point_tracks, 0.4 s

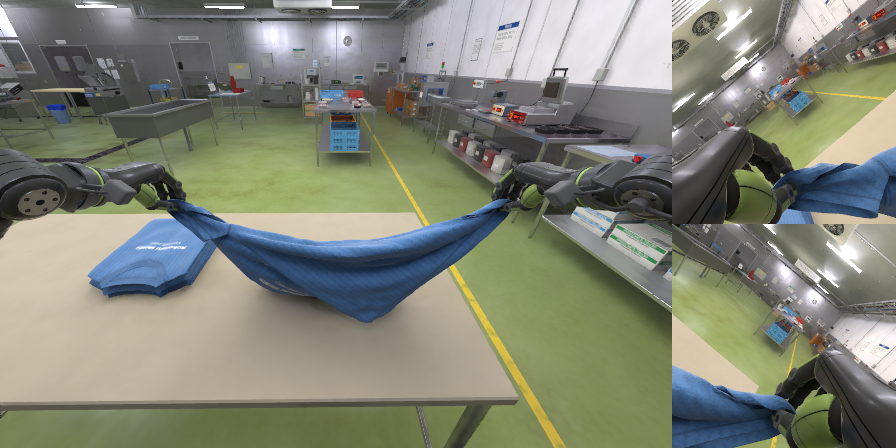R 340 -37 517, -8 50 86, -16 -86 48, 0, tips 17 45 121, 23 59 125, 4 58 124, -13 53 122, -28 56 110. L -329 -38 516, 8 50 86, -15 86 -48, 0, tips 19 -46 121, 23 -61 126, 5 -58 125, -12 -53 121, -27 -55 109. Base. Head 0 31. Camera 1356, 0 -85 -52
0: (550.1, 163.7, 0.414)
1: (504.5, 208.9, 0.513)
2: (499.8, 200.8, 0.522)
3: (0.017, 0.045, 0.121)
4: (0.023, 0.059, 0.125)
5: (0.004, 0.058, 0.124)
6: (-0.013, 0.053, 0.122)
7: (-0.028, 0.056, 0.110)
10: (126.1, 163.0, 0.412)
11: (170.4, 208.6, 0.511)
12: (174.9, 200.4, 0.521)
13: (0.019, -0.046, 0.121)
14: (0.023, -0.061, 0.126)
15: (0.005, -0.058, 0.125)
16: (-0.012, -0.053, 0.121)
17: (-0.027, -0.055, 0.109)
base: (0.000, 0.000, 0.000)
head: (-0.001, 0.550)

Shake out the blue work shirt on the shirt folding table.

0: (541.7, 209.3, 0.422)
1: (502.4, 251.7, 0.511)
2: (497.1, 243.3, 0.523)
3: (0.019, 0.066, 0.110)
4: (0.020, 0.041, 0.118)
5: (0.004, 0.051, 0.121)
7: (-0.028, 0.055, 0.110)
10: (129.8, 203.8, 0.418)
11: (169.4, 246.9, 0.508)
12: (174.6, 238.5, 0.520)
13: (0.019, -0.067, 0.110)
14: (0.020, -0.042, 0.118)
15: (0.005, -0.050, 0.121)
16: (-0.012, -0.054, 0.122)
